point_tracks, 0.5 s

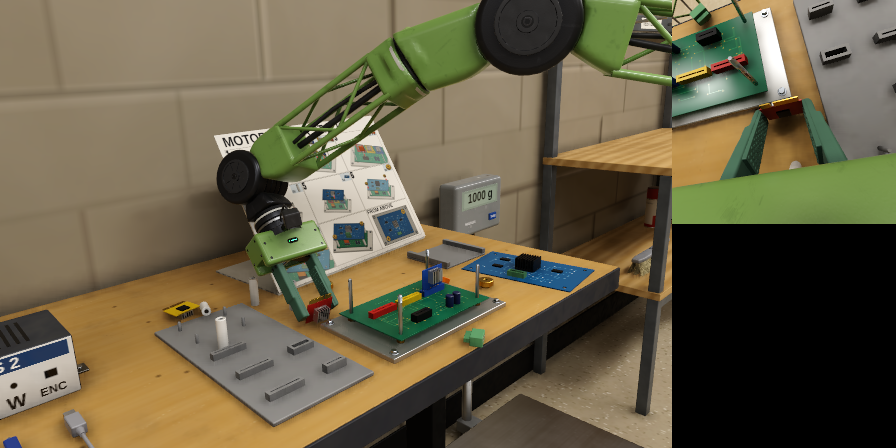R -26 132 827, 45 85 -28, -77 20 -61, 45. Base. Camera 1157, -5 -96 -26
0: (283.8, 242.7, 0.861)
1: (334.4, 304.9, 0.847)
2: (300.2, 318.0, 0.808)
base: (0.000, 0.000, 0.000)

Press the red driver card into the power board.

0: (299.1, 217.5, 0.869)
1: (345.3, 281.2, 0.855)
2: (312.8, 294.6, 0.840)
